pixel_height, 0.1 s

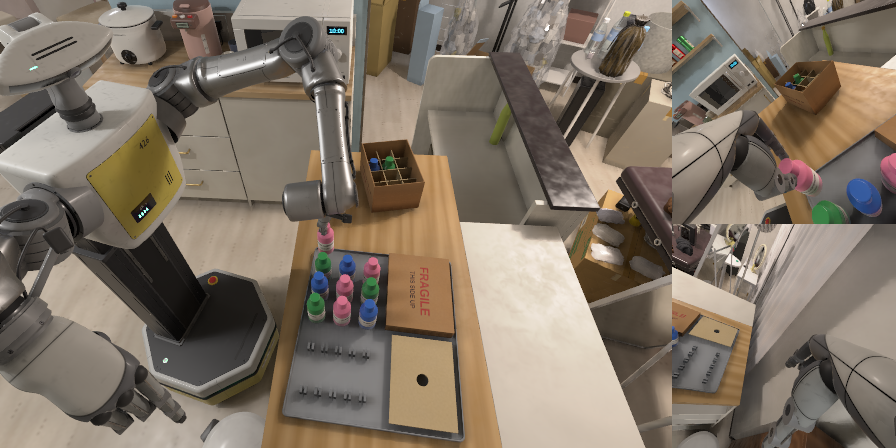R -239 470 115, 0 100 0, 88 0 -48, 71, tips 9 -10 133, 17 108 136, 6 47 81, -11 43 72. L -29 728 578, 1 100 0, -17 0 -99, 10, tips 15 -31 134, 16 -67 136, 7 -48 69, -11 -46 61. Base. Camera 900, 0 78 62, 100 0 0

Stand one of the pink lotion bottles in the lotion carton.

R141389430500500500501t500500500i500505499m500500501r500500500 L327209221500500500490t501485496i502514495m499499499r500500500 B500500500
